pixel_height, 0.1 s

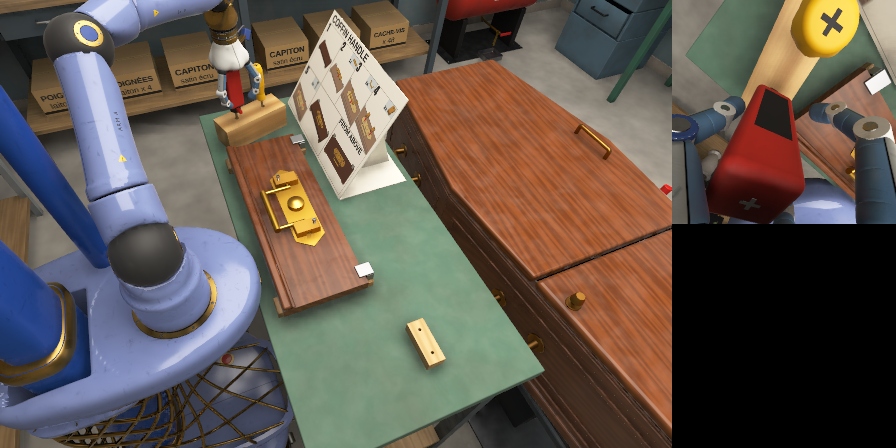R -237 652 910, 0 100 0, 65 0 -76, 65, tips 0 -50 147, 31 18 147, -31 18 147. Base. Camera 809, 2 79 61, 100 -2 0

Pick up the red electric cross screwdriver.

R235094157500500500493t500500500i495497500m505497500
